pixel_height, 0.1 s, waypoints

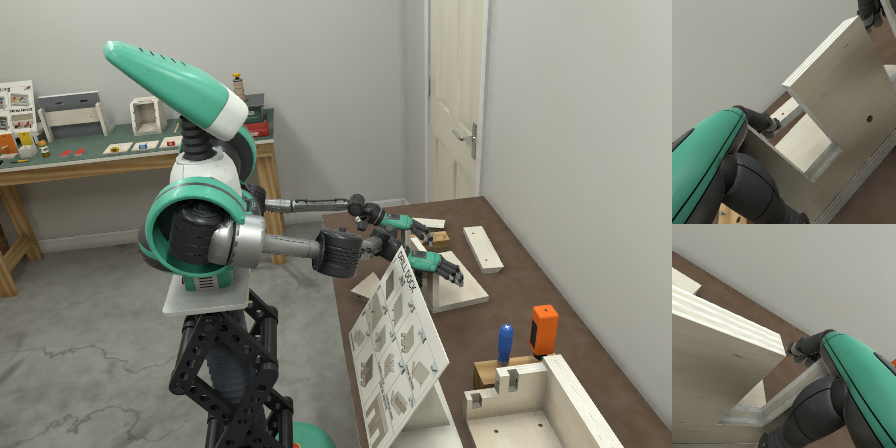R 217 894 1255, 35 94 -5, 92 -35 -14, 96, tips 15 -12 123, 21 106 124, 4 106 125, -13 107 122, -28 104 102. L 165 895 1453, 35 94 -5, -92 35 14, 96, tips 15 12 123, 21 -108 123, 4 -106 125, -12 -107 122, -28 -105 102. Base. Camera 971, -4 48 88, 100 8 0

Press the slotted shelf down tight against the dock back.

R439286067499500501500t500500500i500500500m500500500r500500500 L411251066500500501499t500501500i500496498r500500500l500500500 B500500500
